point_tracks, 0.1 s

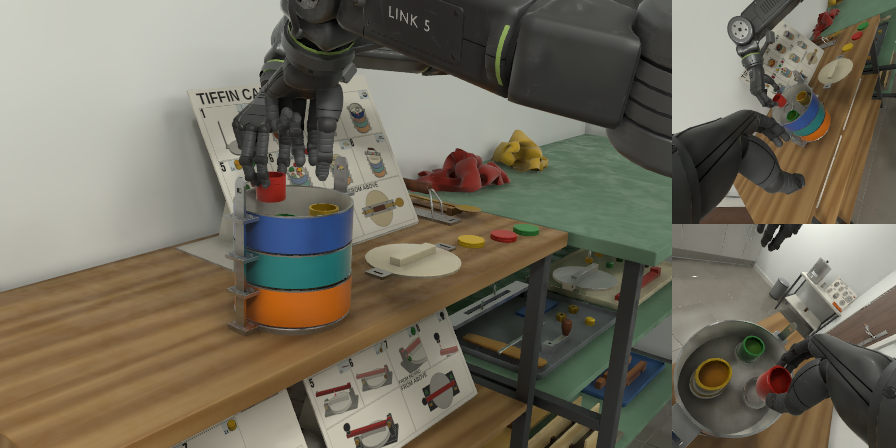R -86 -65 988, 1 96 28, -50 25 -83, 33, tips 12 16 104, 20 61 105, 5 62 105, -8 35 47, -18 35 42. L -22 -62 741, -3 96 29, 29 29 -91, 46, tips 13 -10 105, 20 -69 105, 6 -69 105, -8 -34 56, -18 -33 50. Base. Camera 414, 3 -95 -29
0: (267.1, 82.0, 0.955)
1: (281.2, 170.3, 1.010)
2: (258.0, 178.0, 0.966)
3: (0.012, 0.016, 0.104)
4: (0.020, 0.061, 0.105)
5: (0.005, 0.062, 0.105)
6: (-0.008, 0.035, 0.047)
7: (-0.018, 0.035, 0.042)
10: (316.1, 35.4, 0.706)
11: (322.3, 167.7, 0.711)
12: (304.7, 153.5, 0.771)
13: (0.013, -0.010, 0.105)
14: (0.020, -0.069, 0.105)
15: (0.006, -0.069, 0.105)
16: (-0.008, -0.034, 0.056)
17: (-0.018, -0.033, 0.050)
base: (0.000, 0.000, 0.000)

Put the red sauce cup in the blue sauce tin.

0: (265.9, 98.6, 0.960)
1: (276.4, 186.7, 1.009)
2: (259.7, 192.6, 0.978)
3: (0.013, 0.031, 0.101)
4: (0.019, 0.054, 0.104)
5: (0.005, 0.055, 0.103)
6: (-0.008, 0.036, 0.047)
10: (316.2, 35.2, 0.706)
11: (322.4, 167.4, 0.711)
12: (304.8, 153.3, 0.771)
17: (-0.017, -0.033, 0.050)
